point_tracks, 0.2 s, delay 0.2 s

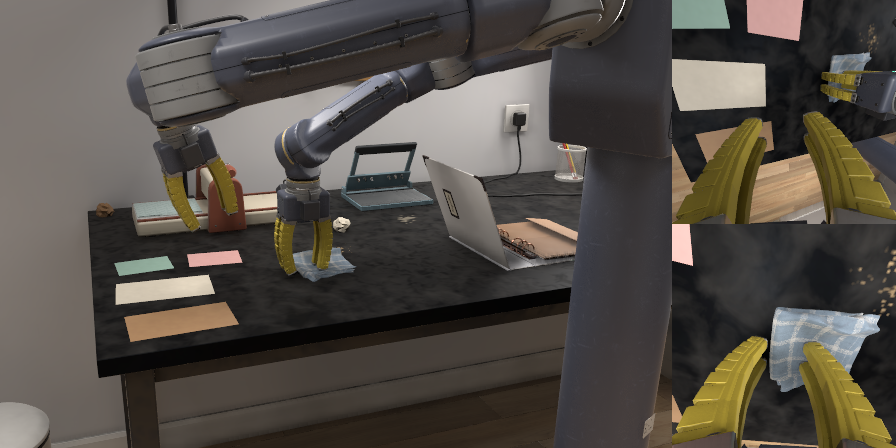R -63 84 1352, -1 95 30, 93 -11 36, 44. L -220 -13 1216, 26 87 41, 86 -41 31, 51. Camera 1256, 0 -95 -30
0: (302.5, 206.8, 1.316)
1: (287.3, 267.9, 1.340)
2: (318.4, 263.7, 1.363)
10: (186.1, 153.1, 1.166)
11: (228.4, 207.4, 1.227)
12: (191.6, 223.6, 1.205)

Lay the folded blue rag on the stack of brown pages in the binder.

0: (307.3, 208.0, 1.320)
1: (299.4, 267.9, 1.350)
2: (316.2, 265.5, 1.362)
10: (186.1, 153.1, 1.166)
11: (228.2, 207.5, 1.227)
12: (191.8, 223.5, 1.205)
